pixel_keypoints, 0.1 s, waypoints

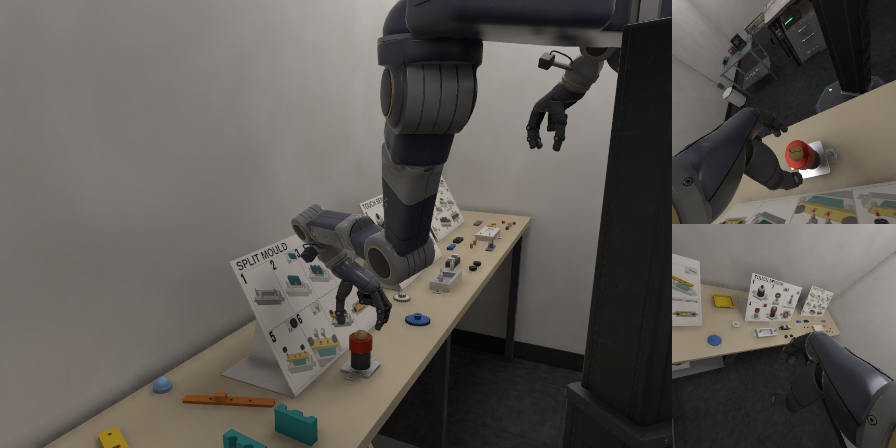R 469 -179 1144, 0 97 23, -28 -22 93, 52, tips 15 13 124, 24 80 126, 6 80 125, -10 40 66, -21 39 59. L 53 210 1114, 0 97 23, -96 -6 27, 68, tips 15 -5 125, 23 -88 125, 7 -88 125, -10 -40 66, -21 -39 60. Base. Camera 580, 0 -97 -23

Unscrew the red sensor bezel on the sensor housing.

R713296500718381503698377497t500500500i500500500m500500500r500500500l500500500 L525576503505647513543661492t500500500i500500500m499500500r499500501l499500500 B500500500
